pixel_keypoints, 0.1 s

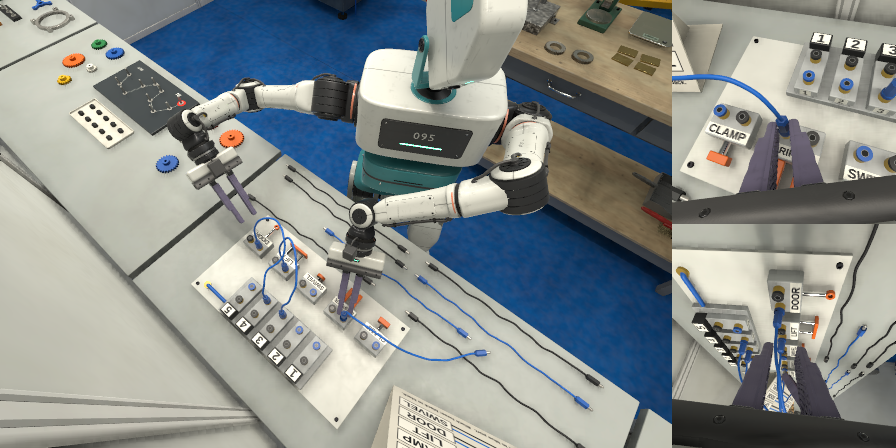R -239 -25 895, 47 81 35, 75 -57 33, 28. L 23 213 842, -17 92 36, -97 -23 12, 14. Base. Camera 1767, 0 -49 -87

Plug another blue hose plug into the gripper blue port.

R383426500 L517564503505625501512629503 B500500500
